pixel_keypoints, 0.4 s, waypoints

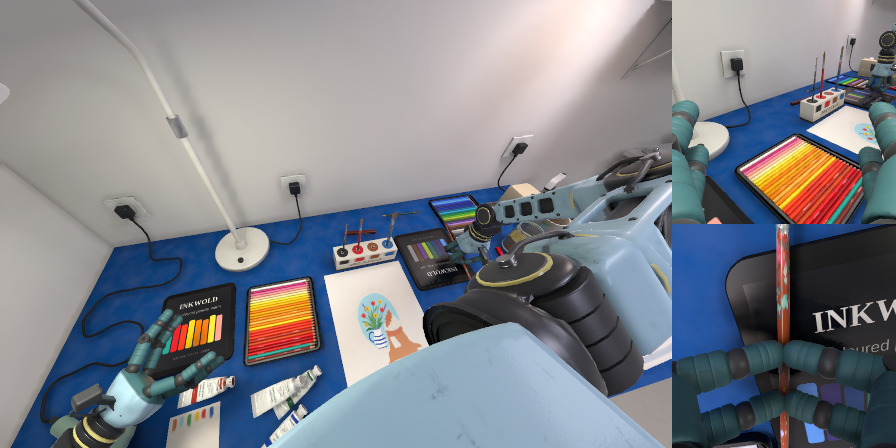R 413 120 751, 0 66 75, -100 2 -2, 0, tips 19 -7 108, 19 7 108, -19 7 108, -19 -7 108. L -275 218 425, 55 -62 55, 83 42 -36, 112, tips 19 66 131, 19 -66 131, -19 -66 131, -19 66 131. Base. Head -34 49. Camera 657, 0 -66 -75

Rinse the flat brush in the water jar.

R641523491627555492621556491t500501499i500498499m500498499r500501499 L287772500 B500500500
